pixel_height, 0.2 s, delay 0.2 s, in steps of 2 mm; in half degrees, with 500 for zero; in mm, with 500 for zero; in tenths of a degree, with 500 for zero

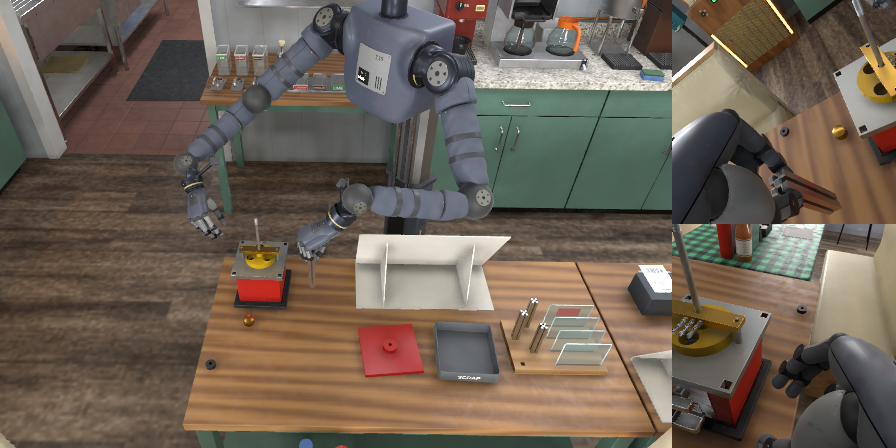R -344 1049 1198, 52 85 -6, -9 -2 -100, 41, tips 15 19 124, 24 75 125, 6 75 125, -10 40 66, -21 39 60. L -52 941 962, -3 100 -1, 99 3 15, 1, tips 15 -37 124, 16 -60 125, 7 -45 63, -10 -43 56, -22 -42 51. Base. Camera 2000, 1 65 76, 100 -1 0

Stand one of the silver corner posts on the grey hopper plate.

R220227476500500500501t500500500i500501500m500501500r500500500l500500500 L284244526500517501499t502483494i503517494m500500500r499500500l500500500 B500500500
